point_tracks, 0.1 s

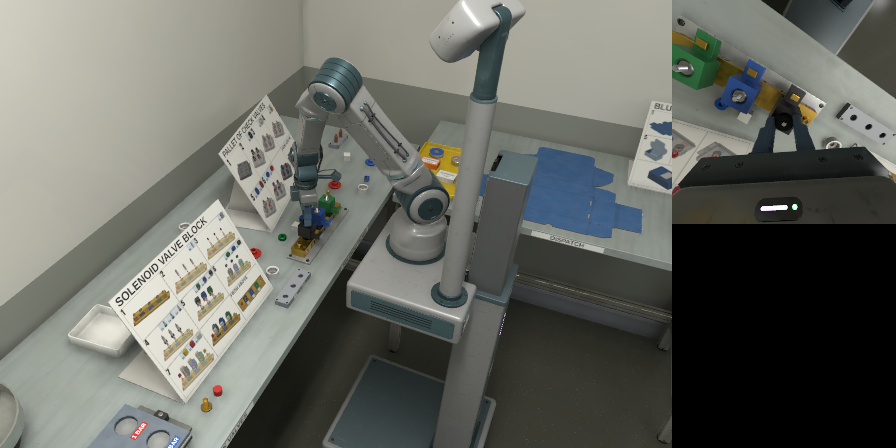R -87 -15 1760, -1 80 60, 20 59 -78, 25. Base. Camera 1148, 1 -80 -60
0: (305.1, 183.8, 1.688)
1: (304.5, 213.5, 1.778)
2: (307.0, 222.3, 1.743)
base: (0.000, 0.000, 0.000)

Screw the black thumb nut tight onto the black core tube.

0: (305.2, 184.4, 1.688)
1: (307.8, 215.3, 1.773)
2: (303.8, 221.4, 1.748)
